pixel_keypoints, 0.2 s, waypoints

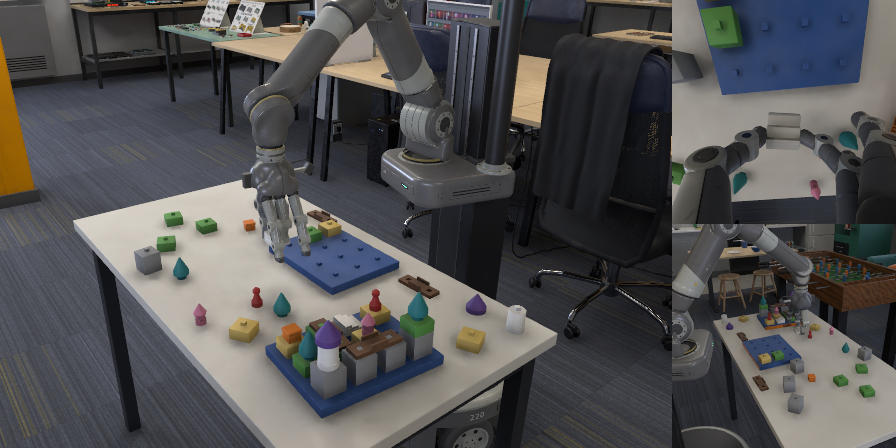R -138 21 1324, -1 91 41, 49 36 -79, 38, tips 0 -33 175, 30 96 176, 0 29 178, -30 94 176. Base. Camera 684, 0 -91 -42

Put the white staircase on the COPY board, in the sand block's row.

R447434508446502505451514512t500512497i500500500m500483495r500500500 B500500500
